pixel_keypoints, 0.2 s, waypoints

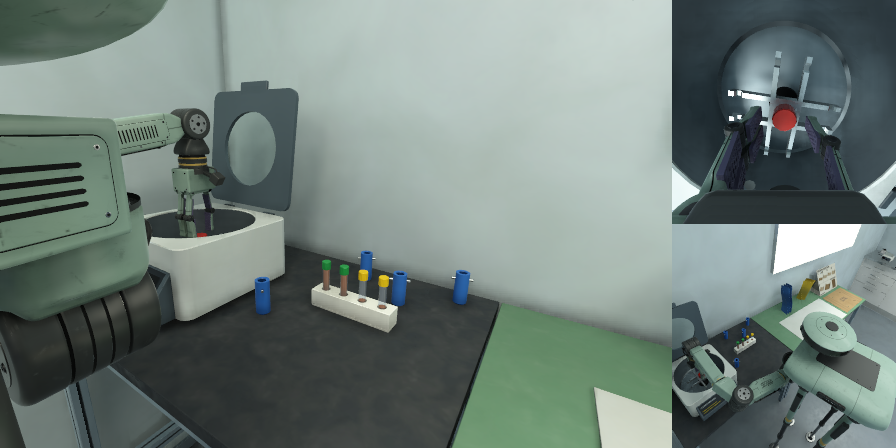R -341 7 826, -2 96 28, 41 -24 88, 55. Base. Camera 385, 2 -96 -27

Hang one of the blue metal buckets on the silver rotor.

R360411482351490483375481483 B500500500
